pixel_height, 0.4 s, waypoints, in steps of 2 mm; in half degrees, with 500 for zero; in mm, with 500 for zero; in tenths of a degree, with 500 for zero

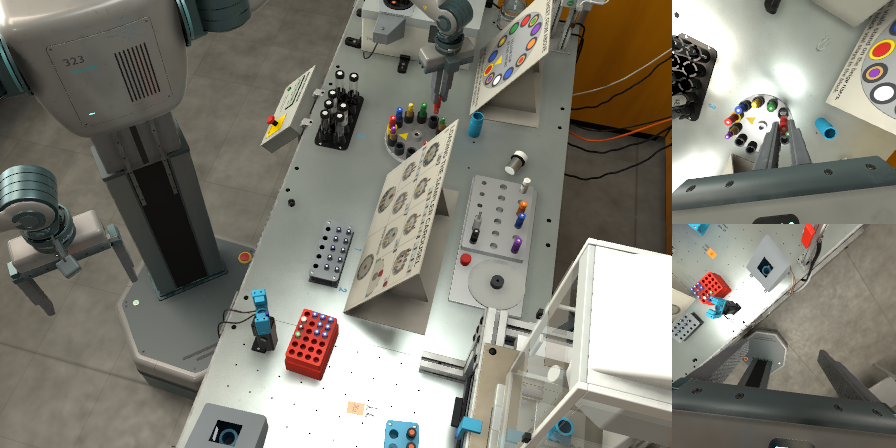R -411 949 504, 0 100 0, -90 0 -44, 128. L 266 1227 1221, 0 100 -1, 95 0 33, 15. Base. Camera 2254, 0 83 56, 100 0 0

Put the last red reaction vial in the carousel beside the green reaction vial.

R090288652500500500500 L436104497500500500485 B500500500
